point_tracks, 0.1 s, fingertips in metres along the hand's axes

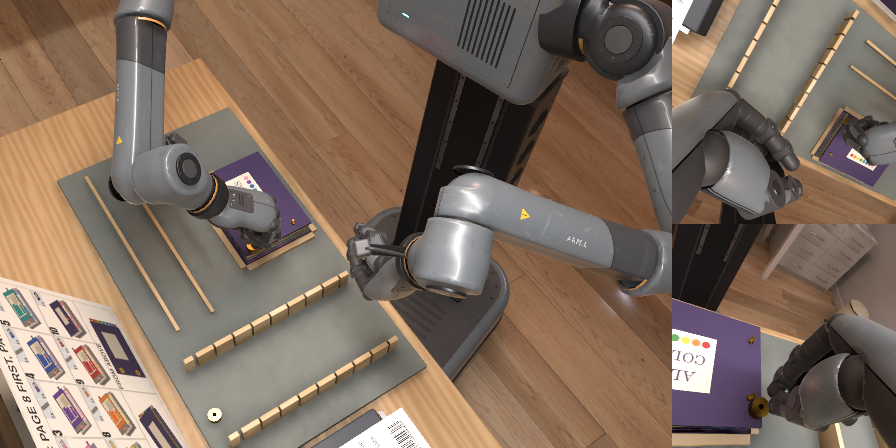R -130 19 1190, -6 55 83, 99 -7 12, 0, tips 17 43 123, 24 54 125, 6 51 124, -13 42 58. L 32 20 995, -32 -55 77, 11 -83 -54, 5, tips 17 -36 124, 24 -58 124, 6 -58 124, -14 -58 121. Camera 1091, 6 -56 -83
0: (249.3, 189.8, 1.090)
1: (245.6, 235.6, 1.189)
2: (258.4, 234.6, 1.191)
3 thumb: (0.017, 0.043, 0.123)
4 index: (0.024, 0.054, 0.125)
5 middle: (0.006, 0.051, 0.124)
6 ring: (-0.013, 0.042, 0.058)
10: (395.1, 295.5, 0.902)
11: (361.0, 230.6, 0.988)
12: (358.4, 246.5, 1.002)
13 thumb: (0.017, -0.036, 0.124)
14 index: (0.024, -0.058, 0.124)
15 middle: (0.006, -0.058, 0.124)
16 ring: (-0.014, -0.058, 0.121)

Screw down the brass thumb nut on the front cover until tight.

0: (249.8, 190.9, 1.089)
1: (246.1, 236.1, 1.188)
2: (258.9, 236.3, 1.190)
3 thumb: (0.018, 0.049, 0.121)
4 index: (0.024, 0.052, 0.124)
5 middle: (0.006, 0.048, 0.123)
10: (395.0, 295.7, 0.902)
11: (360.9, 230.7, 0.988)
12: (358.3, 246.7, 1.002)
13 thumb: (0.017, -0.036, 0.123)
14 index: (0.024, -0.057, 0.124)
15 middle: (0.006, -0.058, 0.125)
